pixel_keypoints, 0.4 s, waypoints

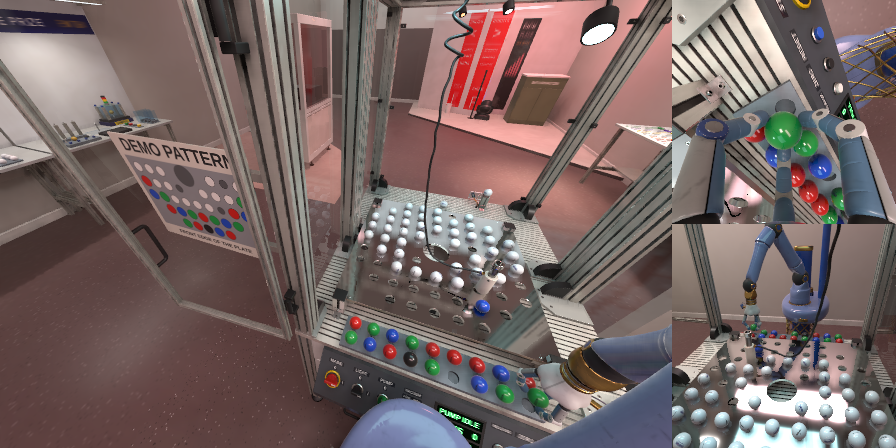R 521 449 580, 1 77 63, -99 11 -12, 38, tips 0 -28 146, 23 14 146, -22 13 145. Base. Head 20 39. Camera 779, 0 -78 -63

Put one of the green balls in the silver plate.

R742684502715707508699707521t500508498i491494496m508495497 B500500500 E499500
